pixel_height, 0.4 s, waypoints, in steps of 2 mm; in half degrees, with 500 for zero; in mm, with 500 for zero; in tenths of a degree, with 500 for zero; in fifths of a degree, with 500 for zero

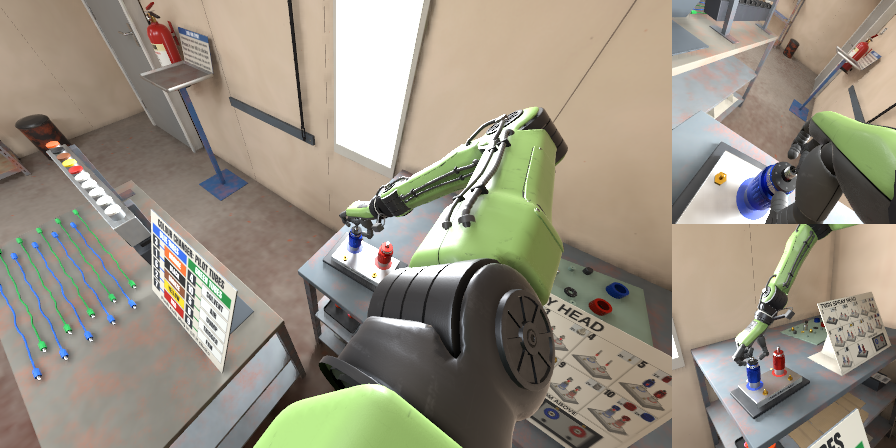R 64 653 518, 0 100 0, -78 0 63, 28, tips 16 17 107, 16 76 108, 6 44 74, -10 40 65. Base. Head -52 50. Camera 1613, 0 77 64, 100 0 0

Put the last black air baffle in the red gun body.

R356225493500499500499t500501500i500500500m500500500r500501500
